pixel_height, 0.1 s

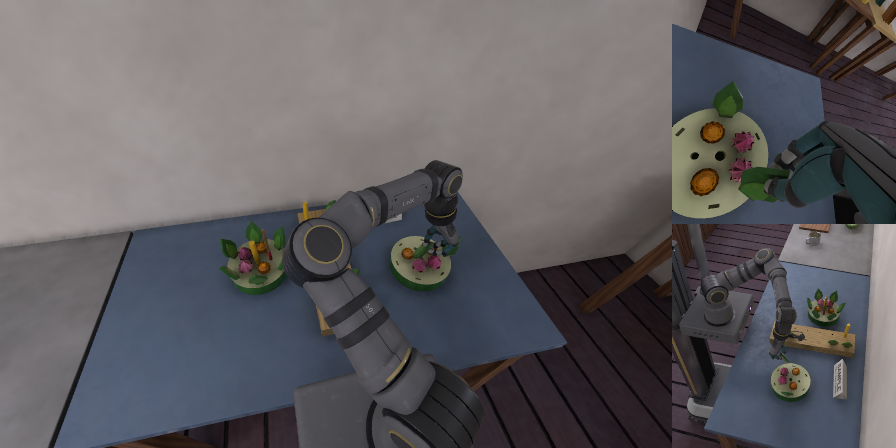R 239 575 456, -33 92 19, 81 39 -44, 4, tips 13 29 105, 19 44 105, 3 46 105. Base. Camera 744, 0 74 68, 100 0 0

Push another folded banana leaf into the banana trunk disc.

R453249166499523498496t501510497i499493497m500498499 B500500500
